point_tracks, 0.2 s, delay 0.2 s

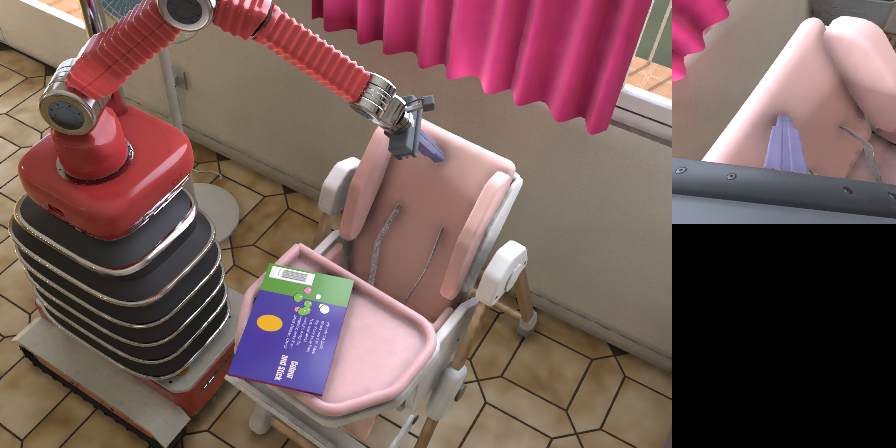R 231 -155 1773, 57 37 73, -15 92 -35, 0. Camera 2092, 1 -67 -75
0: (409.8, 130.9, 1.685)
1: (436.8, 151.1, 1.776)
2: (435.9, 158.9, 1.769)

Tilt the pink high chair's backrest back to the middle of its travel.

0: (419.4, 127.4, 1.720)
1: (445.5, 147.1, 1.811)
2: (444.7, 155.0, 1.804)
